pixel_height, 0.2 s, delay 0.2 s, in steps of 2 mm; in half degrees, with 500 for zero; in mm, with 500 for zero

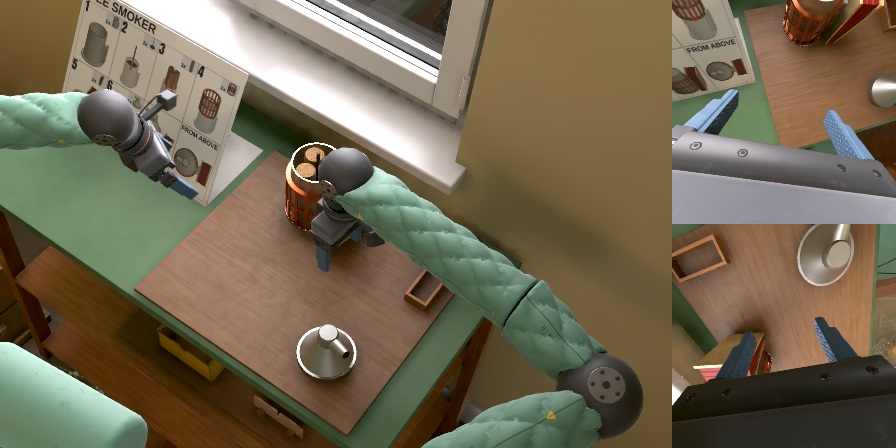R 75 1348 923, 0 100 1, -64 1 -77, 75. L -217 1296 1052, 44 87 23, 47 -1 -88, 110. Camera 2320, 4 81 59, 100 -5 0

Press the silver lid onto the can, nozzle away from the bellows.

R332290482499491500491 L176168512500500500500
